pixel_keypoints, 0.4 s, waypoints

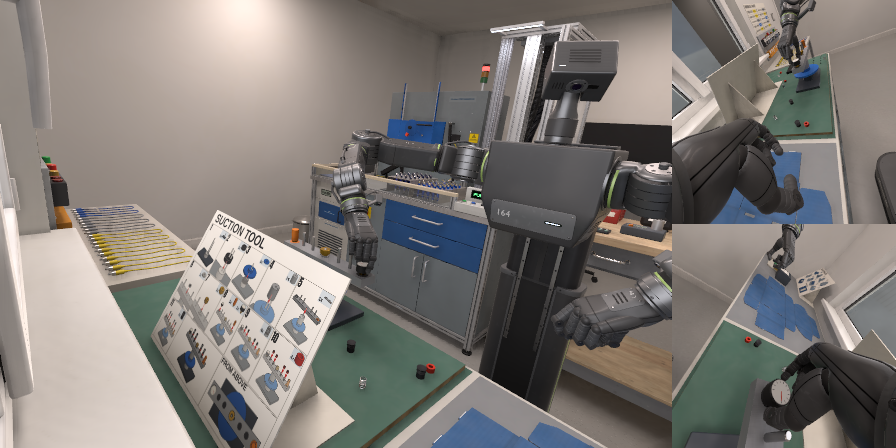R 63 91 786, -8 96 27, 32 28 -90, 24, tips 12 14 104, 12 65 105, 6 36 62, -8 34 55, -18 33 50. L 380 183 540, -2 86 51, 97 14 -19, 17, tips 14 -19 90, 14 -60 92, 5 -37 62, -8 -34 55, -18 -33 50. Base. Camera 1273, 8 -96 -27

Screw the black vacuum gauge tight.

R531482500524555487528561513t500508500i500493500m500500500r500500499l500500499 L775585500756679499727671501t499500500m500500500r500500500l500500500 B500500500
